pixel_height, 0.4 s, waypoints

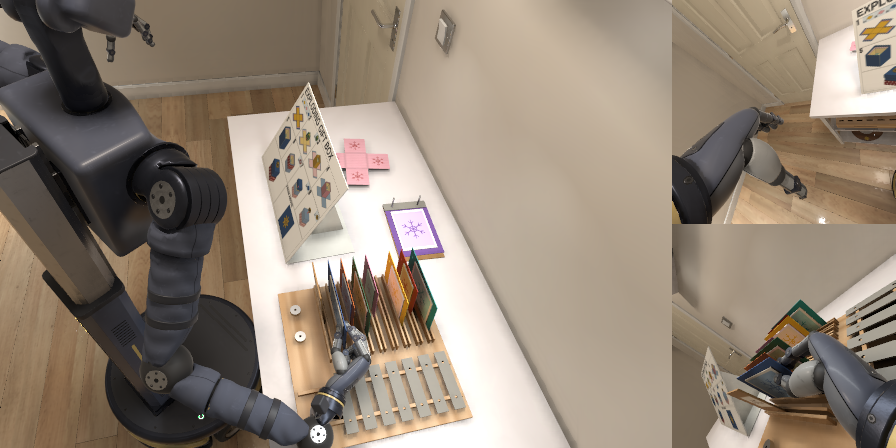R 74 902 432, -22 0 98, 97 -6 22, 0, tips 16 39 124, 24 51 126, 8 52 124, -10 41 57, -21 41 52. L -501 660 1096, 0 100 0, -66 0 -75, 96, tips 15 12 123, 21 -106 124, 4 -106 125, -13 -107 122, -28 -104 102. Base. Camera 1002, 5 78 63, 100 -6 0

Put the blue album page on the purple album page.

R343324120500500500500t504536481i493480490m497486492r499501499l500500500 L130048342 B500500500
